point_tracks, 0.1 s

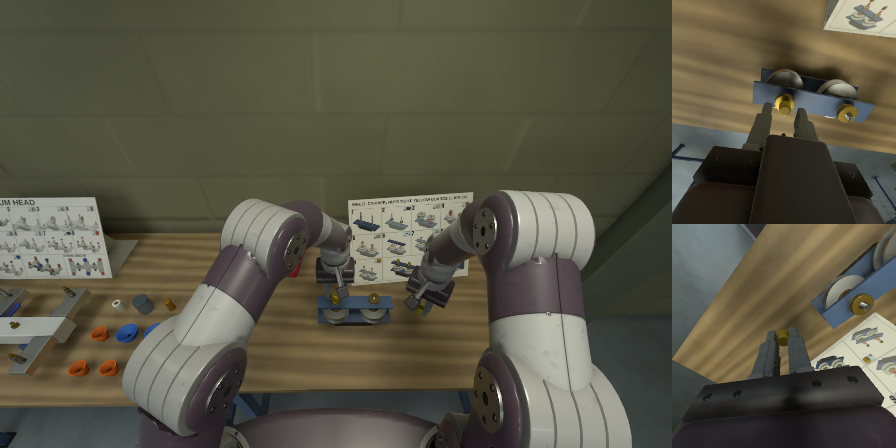R 221 215 722, 1 72 69, -84 -37 39, 17. L -2 186 775, 0 71 70, 100 -1 0, 34. Base. Camera 835, 0 -72 -70
0: (431.1, 279.3, 0.639)
1: (427.2, 309.7, 0.715)
2: (413.5, 302.7, 0.730)
10: (334.1, 263.5, 0.690)
11: (344.1, 289.8, 0.775)
12: (324.7, 290.0, 0.774)
base: (0.000, 0.000, 0.000)

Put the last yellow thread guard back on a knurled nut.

0: (408.3, 270.3, 0.656)
1: (403.7, 298.6, 0.737)
2: (396.4, 295.8, 0.743)
10: (326.4, 262.3, 0.671)
11: (337.5, 289.4, 0.755)
12: (317.5, 289.6, 0.755)
